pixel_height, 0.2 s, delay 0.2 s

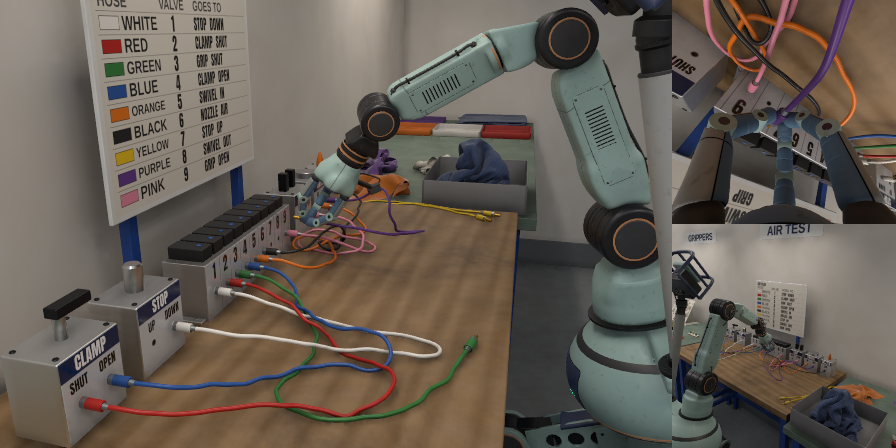R -58 362 1178, -54 83 16, -18 8 -98, 5, tips 0 -18 144, 5 5 145, -5 4 145. Base. Camera 461, 0 30 95, 100 1 0

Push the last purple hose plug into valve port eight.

R300236053488511488508t500518491i477484480m523485480 B500500500
